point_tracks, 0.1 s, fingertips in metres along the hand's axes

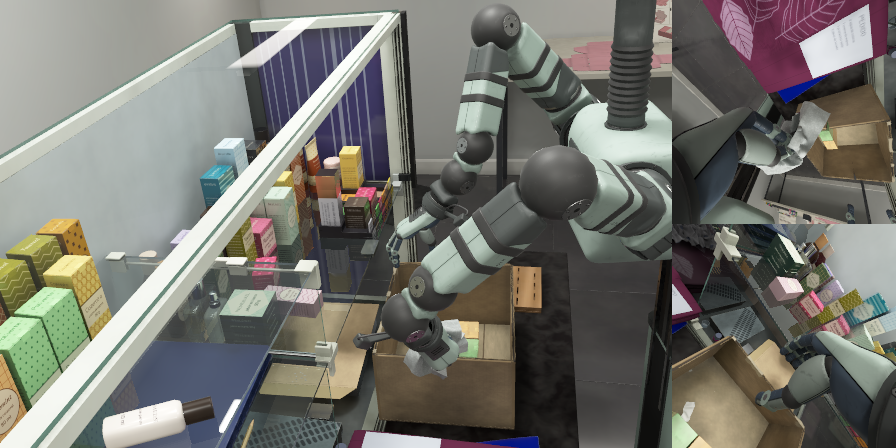R 162 76 1400, 11 88 46, -99 6 13, 60, tips 13 3 104, 18 76 105, 3 76 105, -11 75 102. L 163 200 1162, 8 -12 99, -61 -79 -4, 0, tips 8 -38 103, 18 -40 105, 3 -45 108, -10 -38 102. Base. Camera 1093, -11 -88 -46
0: (409.7, 207.9, 1.345)
1: (432.9, 258.7, 1.395)
2: (393.8, 260.8, 1.405)
3 thumb: (0.013, 0.003, 0.104)
4 index: (0.018, 0.076, 0.105)
5 middle: (0.003, 0.076, 0.105)
6 ring: (-0.011, 0.075, 0.102)
10: (435.0, 361.8, 1.043)
11: (426.6, 335.0, 1.161)
12: (433.6, 344.1, 1.162)
13 thumb: (0.008, -0.038, 0.103)
14 index: (0.018, -0.040, 0.105)
15 middle: (0.003, -0.045, 0.108)
16 ring: (-0.010, -0.038, 0.102)
base: (0.000, 0.000, 0.000)

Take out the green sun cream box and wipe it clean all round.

0: (410.6, 208.0, 1.342)
1: (433.9, 258.9, 1.392)
2: (394.5, 260.9, 1.402)
4 index: (0.018, 0.075, 0.106)
10: (436.3, 362.7, 1.041)
11: (427.6, 335.5, 1.159)
12: (434.7, 344.7, 1.160)
13 thumb: (0.016, -0.064, 0.089)
14 index: (0.015, -0.024, 0.096)
15 middle: (0.004, -0.029, 0.099)
base: (-0.003, -0.015, -0.087)
